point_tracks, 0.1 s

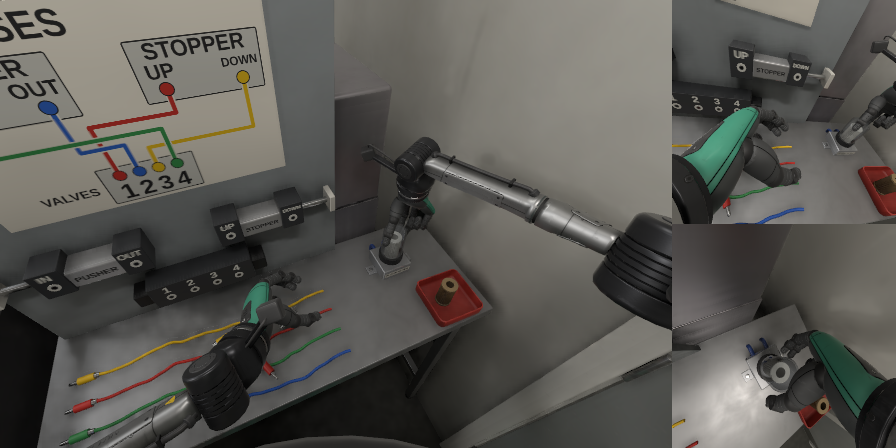R 135 24 698, -26 86 45, 55 -25 79, 72, tips 15 3 124, 23 90 125, 6 90 126, -10 39 63, -22 39 56. L -59 133 545, 63 13 76, 55 61 -56, 62, tips 15 -8 124, 24 -85 125, 6 -85 126, -10 -40 66, -22 -39 60. Base. Head -2 47. Camera 640, 0 -68 -73
0: (413.7, 185.7, 0.645)
1: (385.6, 239.6, 0.662)
2: (401.9, 228.4, 0.735)
3: (0.015, 0.003, 0.124)
4: (0.023, 0.090, 0.125)
5: (0.006, 0.090, 0.126)
6: (-0.010, 0.039, 0.063)
7: (-0.022, 0.039, 0.056)
10: (243.8, 302.5, 0.454)
11: (313.7, 316.2, 0.522)
12: (290.9, 281.3, 0.568)
13: (0.015, -0.008, 0.124)
14: (0.024, -0.085, 0.125)
15: (0.006, -0.085, 0.126)
16: (-0.010, -0.040, 0.066)
17: (-0.022, -0.039, 0.060)
base: (0.000, 0.000, 0.000)
head: (-0.034, 0.819)

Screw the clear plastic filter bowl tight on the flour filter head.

0: (403.2, 182.2, 0.650)
1: (393.1, 241.9, 0.657)
2: (393.8, 225.3, 0.740)
3: (0.015, 0.004, 0.124)
5: (0.007, 0.091, 0.126)
6: (-0.010, 0.040, 0.065)
7: (-0.021, 0.039, 0.058)
10: (243.8, 302.5, 0.454)
11: (313.8, 316.2, 0.522)
12: (290.9, 281.3, 0.568)
14: (0.024, -0.086, 0.125)
17: (-0.021, -0.039, 0.060)
head: (-0.035, 0.819)
